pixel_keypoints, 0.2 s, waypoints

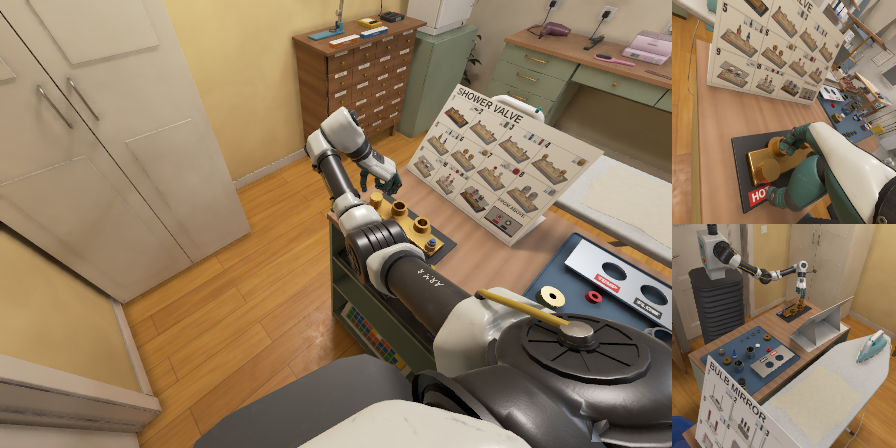R 118 -101 779, -1 63 77, 100 7 -5, 55, tips 14 12 125, 24 81 125, 6 82 126, -10 40 64, -22 39 58. Base. Head -25 50. Camera 643, 0 -63 -77

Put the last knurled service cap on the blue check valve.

R547387484528441481554440490t500500500i500501500m500500500r500500501l501500501 B500500500 E500500
